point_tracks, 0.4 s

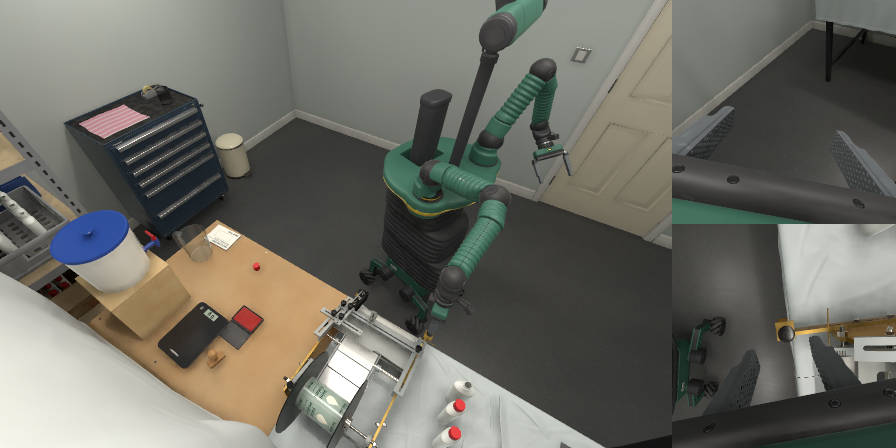R 348 343 1104, 2 70 71, -47 63 -61, 58. L 1029 -220 1472, 23 97 -11, -93 25 28, 110. Base. Camera 1326, -1 -67 -74
0: (441.5, 302.7, 1.019)
1: (437.1, 311.6, 1.128)
2: (431.0, 329.9, 1.080)
10: (547.0, 152.0, 1.485)
11: (539.2, 180.1, 1.490)
12: (570.3, 172.1, 1.454)
base: (0.000, 0.000, 0.000)

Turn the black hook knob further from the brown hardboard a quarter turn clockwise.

0: (440.5, 308.5, 1.028)
1: (434.7, 315.1, 1.140)
2: (430.1, 334.3, 1.092)
10: (546.9, 152.0, 1.485)
11: (539.2, 180.1, 1.490)
12: (570.3, 172.1, 1.454)
